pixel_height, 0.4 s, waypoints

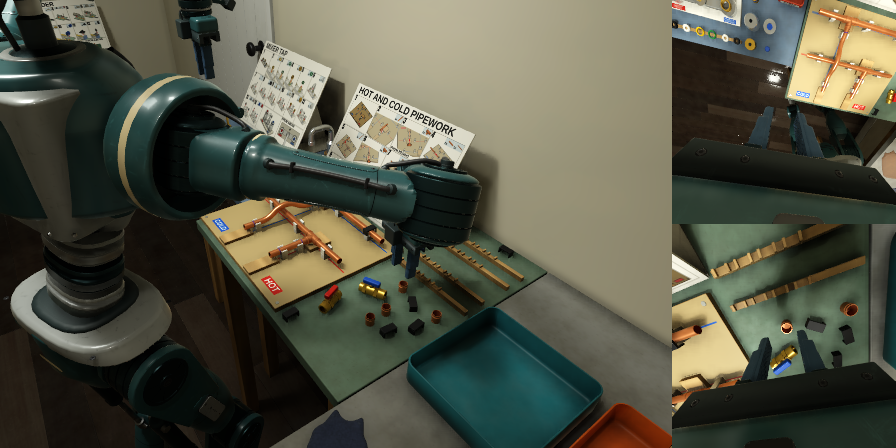R 144 616 724, 0 100 0, 49 0 -87, 37. L -296 320 1059, 0 100 0, 57 0 -82, 30. Base. Camera 683, 0 58 82, 100 -1 0

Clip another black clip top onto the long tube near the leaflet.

R413283059499553501500 L205070363500500500500 B500500500
